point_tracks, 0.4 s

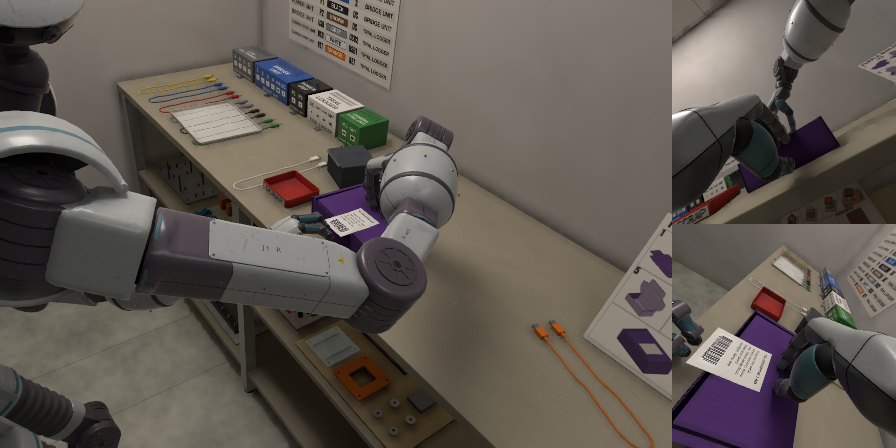R 108 -46 1395, -4 83 56, -49 -51 71, 19, tips 22 38 153, 30 78 154, 6 78 154. L -35 49 1322, 71 18 68, -47 84 27, 27, tips 21 -34 153, 30 -82 154, 6 -82 154. Base. Camera 1697, 6 -82 -57
0: (383.7, 160.4, 1.327)
1: (383.7, 207.9, 1.381)
2: (375.0, 200.2, 1.409)
3: (0.022, 0.038, 0.153)
4: (0.030, 0.078, 0.154)
5: (0.006, 0.078, 0.154)
10: (279.6, 235.6, 1.240)
11: (315.1, 252.4, 1.328)
12: (324.4, 235.3, 1.316)
13: (0.021, -0.034, 0.153)
14: (0.030, -0.082, 0.154)
15: (0.006, -0.082, 0.154)
base: (0.000, 0.000, 0.000)

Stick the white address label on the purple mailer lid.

0: (384.6, 163.1, 1.333)
1: (384.7, 210.4, 1.386)
2: (375.7, 202.4, 1.415)
3: (0.021, 0.038, 0.153)
4: (0.030, 0.078, 0.155)
10: (284.3, 222.5, 1.234)
11: (318.4, 241.5, 1.325)
12: (329.5, 221.1, 1.310)
13: (0.021, -0.030, 0.153)
14: (0.030, -0.086, 0.154)
15: (0.006, -0.086, 0.154)
